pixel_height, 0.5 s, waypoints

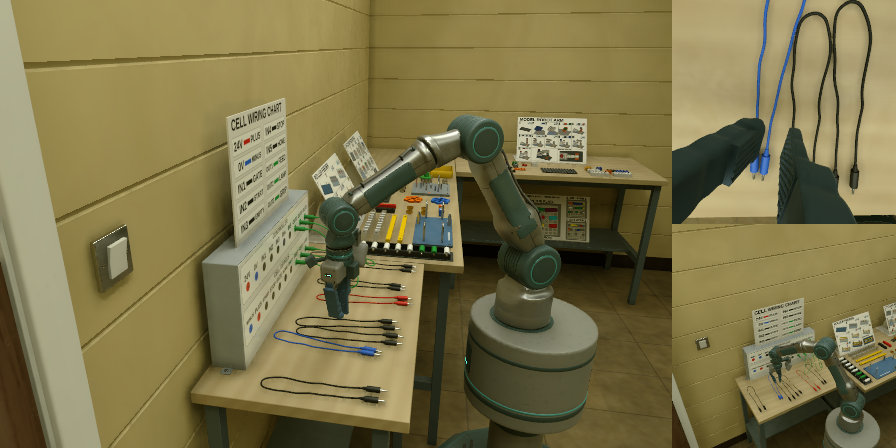R 12 617 1094, 3 100 4, 44 -5 90, 19. Base. Camera 716, 0 34 94, 100 0 0

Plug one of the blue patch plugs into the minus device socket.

R343331051501478500500 B500500500
